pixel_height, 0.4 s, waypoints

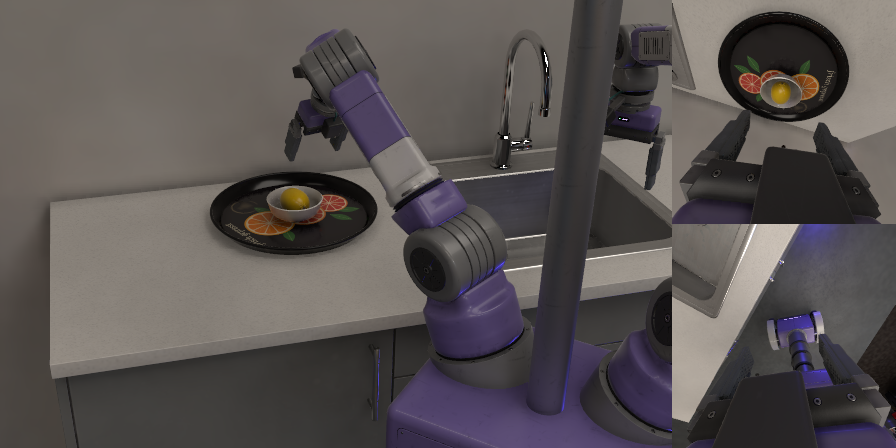R 478 700 1473, 0 100 0, 86 0 -51, 94. L -44 776 1754, -23 89 40, -87 0 -49, 91. Camera 984, 0 48 88, 100 0 0

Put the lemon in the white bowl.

L316141227500500500500
